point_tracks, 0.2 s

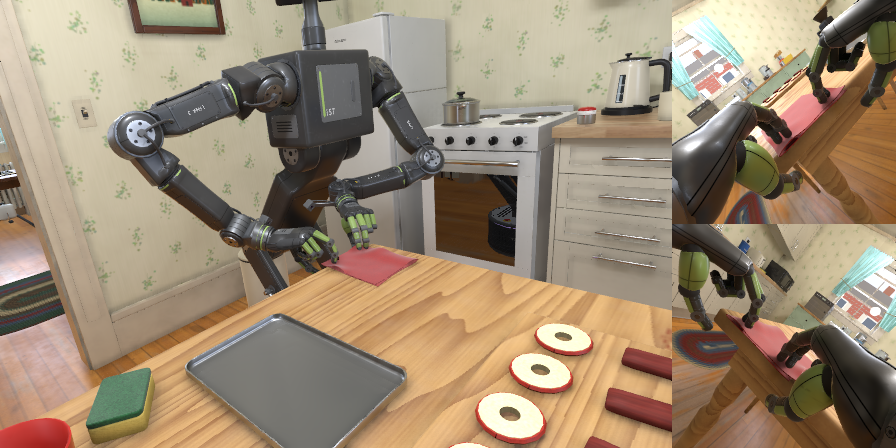R -27 95 967, 66 74 11, 72 -58 -38, 44, tips 15 17 125, 24 77 125, 7 76 125, -10 40 66, -22 39 59. L 60 60 1043, 24 93 -29, -15 33 93, 45, tips 15 -17 124, 24 -76 125, 6 -76 125, -10 -40 66, -21 -39 60. Camera 383, -10 -95 -31
0: (289.2, 225.3, 0.954)
1: (313.9, 270.5, 0.979)
2: (333.1, 255.7, 0.955)
3: (0.015, 0.017, 0.125)
4: (0.024, 0.077, 0.125)
5: (0.007, 0.076, 0.125)
6: (-0.010, 0.040, 0.066)
7: (-0.022, 0.039, 0.059)
10: (346.9, 203.4, 1.078)
11: (356.1, 249.9, 1.073)
12: (361.2, 242.7, 1.013)
13: (0.015, -0.017, 0.124)
14: (0.024, -0.076, 0.125)
15: (0.006, -0.076, 0.125)
16: (-0.010, -0.040, 0.066)
17: (-0.021, -0.039, 0.060)

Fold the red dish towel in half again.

0: (290.2, 224.2, 0.952)
1: (316.4, 268.3, 0.975)
2: (332.9, 255.6, 0.955)
3: (0.015, 0.023, 0.125)
4: (0.024, 0.072, 0.125)
5: (0.007, 0.071, 0.125)
6: (-0.010, 0.041, 0.066)
10: (346.8, 202.8, 1.076)
11: (356.4, 248.9, 1.067)
12: (360.8, 242.7, 1.015)
13: (0.015, -0.021, 0.124)
14: (0.024, -0.071, 0.125)
15: (0.006, -0.071, 0.125)
